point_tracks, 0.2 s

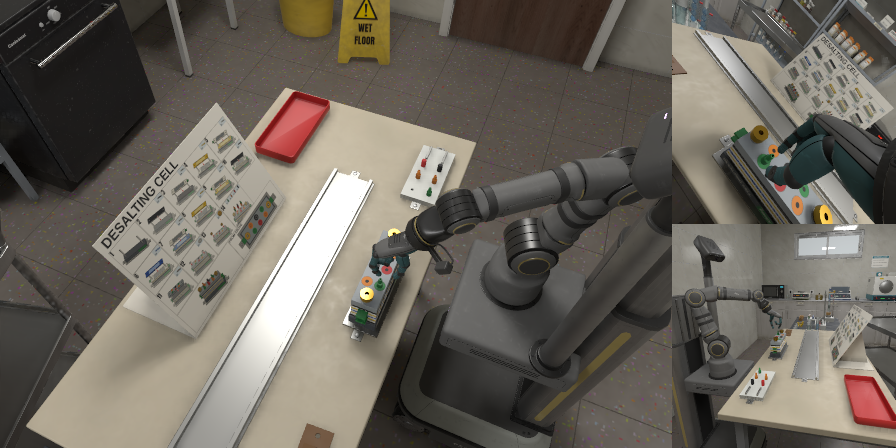R 102 98 1030, 0 67 75, -98 -14 13, 12, tips 13 22 104, 13 57 105, 6 37 63. Base. Camera 1033, 0 -60 -80
0: (391.0, 232.8, 0.941)
1: (394.6, 273.6, 1.028)
2: (378.3, 271.1, 1.032)
3: (0.013, 0.022, 0.104)
4: (0.013, 0.057, 0.105)
5: (0.006, 0.037, 0.063)
base: (0.000, 0.000, 0.000)

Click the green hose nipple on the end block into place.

0: (392.1, 240.1, 0.937)
1: (394.7, 276.6, 1.031)
2: (379.0, 273.3, 1.035)
